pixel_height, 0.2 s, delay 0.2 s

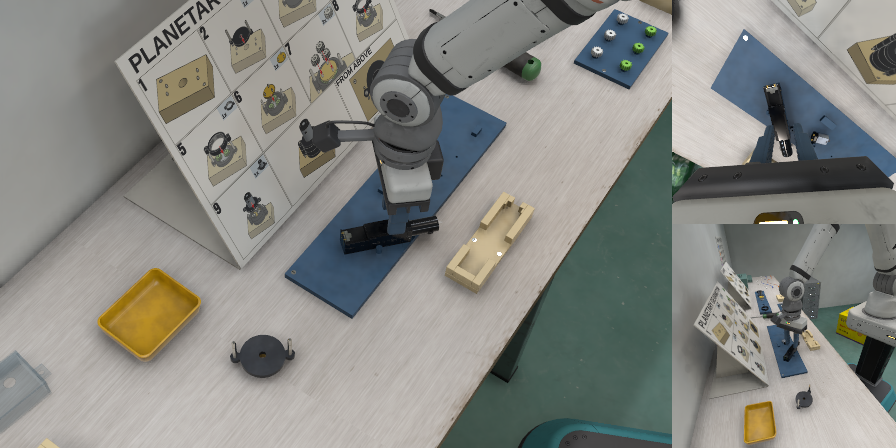R 100 901 671, 0 100 0, -14 0 99, 27. Base. Camera 955, 3 81 59, 100 -3 0

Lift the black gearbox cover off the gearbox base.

R396203058500536500510 B500500500
